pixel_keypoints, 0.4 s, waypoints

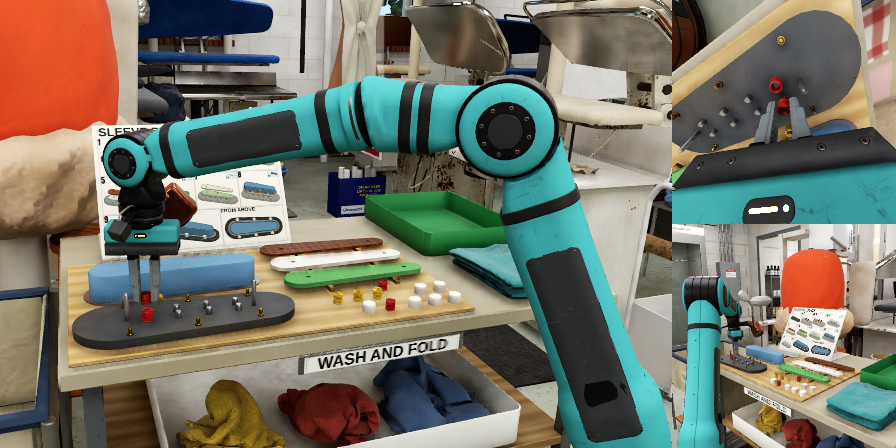R -311 113 1058, -4 96 29, -99 0 -12, 17. Base. Camera 490, 4 -96 -29

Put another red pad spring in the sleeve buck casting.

R306498500318602499300603500
